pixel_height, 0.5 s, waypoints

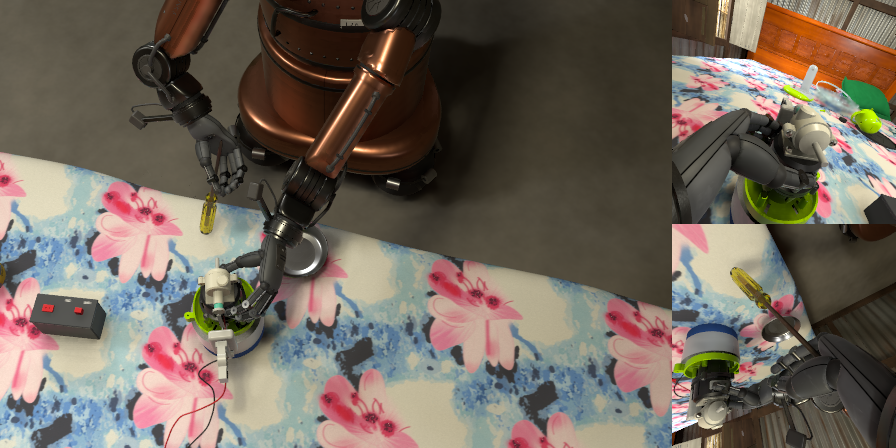R -178 1100 621, 15 22 -96, 63 73 26, 1, tips 12 33 104, 18 47 106, 3 47 105, -10 47 102. L -163 1136 454, -87 35 -35, -37 1 93, 56, tips 13 -3 106, 18 -71 105, 3 -72 105, -10 -76 102. Camera 1273, 1 89 45, 100 -1 0

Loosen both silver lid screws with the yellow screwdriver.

R198202189489517433499t500500500i500500500m500500500r500500500 L225293137500500500485t504458492i500526495m501513498r501507500
